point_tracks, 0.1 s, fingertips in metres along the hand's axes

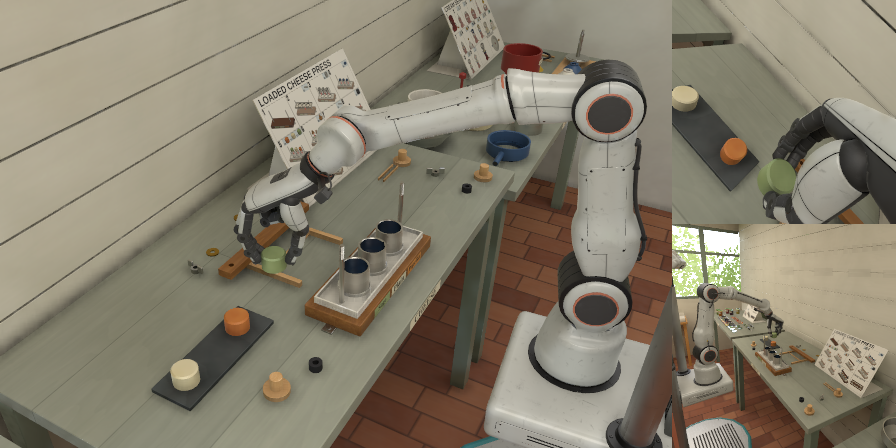R -120 57 1297, -1 83 56, -98 -13 17, 42, tips 21 35 176, 33 98 178, 9 98 177, -15 60 80, -31 59 72. Camera 1772, 0 -83 -56
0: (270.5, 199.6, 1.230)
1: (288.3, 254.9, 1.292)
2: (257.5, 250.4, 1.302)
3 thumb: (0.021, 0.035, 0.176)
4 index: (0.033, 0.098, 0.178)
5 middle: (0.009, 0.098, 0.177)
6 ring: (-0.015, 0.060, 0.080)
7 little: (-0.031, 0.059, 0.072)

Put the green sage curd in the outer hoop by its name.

0: (290.6, 189.5, 1.259)
1: (304.6, 243.4, 1.321)
2: (281.6, 240.2, 1.330)
3 thumb: (0.022, 0.046, 0.174)
4 index: (0.033, 0.092, 0.177)
5 middle: (0.009, 0.092, 0.176)
6 ring: (-0.015, 0.061, 0.079)
7 little: (-0.030, 0.059, 0.073)
